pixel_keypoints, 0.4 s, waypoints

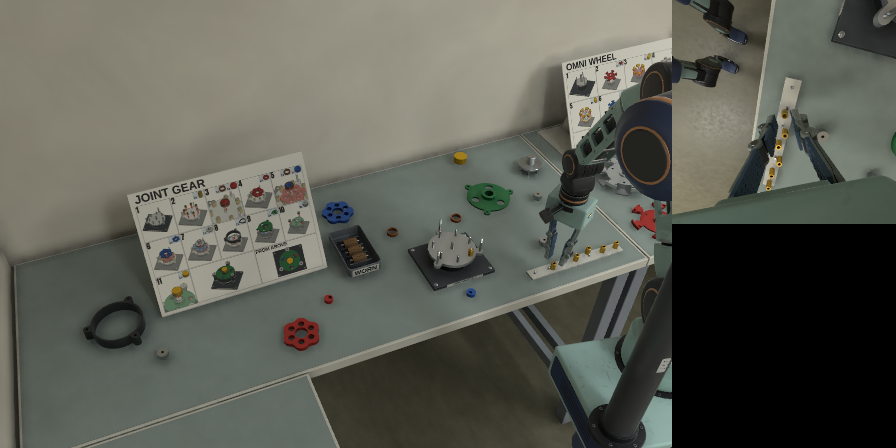R 540 72 1635, 3 73 68, -75 -43 50, 26. Base. Camera 1224, -2 -74 -67

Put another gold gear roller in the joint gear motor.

R727499513
